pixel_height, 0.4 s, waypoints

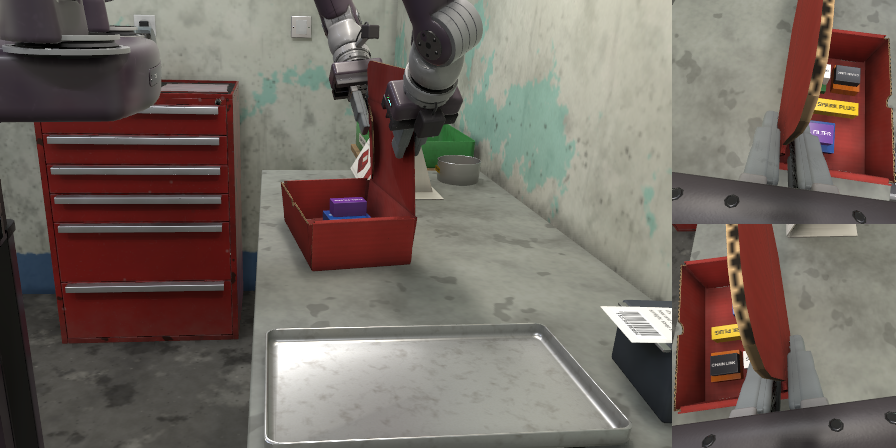R 110 180 907, -10 74 66, 96 -10 25, 13. L 67 178 1079, 25 74 -62, -96 11 -25, 14. Base. Camera 358, 1 32 95, 100 -3 0

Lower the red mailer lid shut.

R405144179500500500497 L370123181500500500497 B500500500
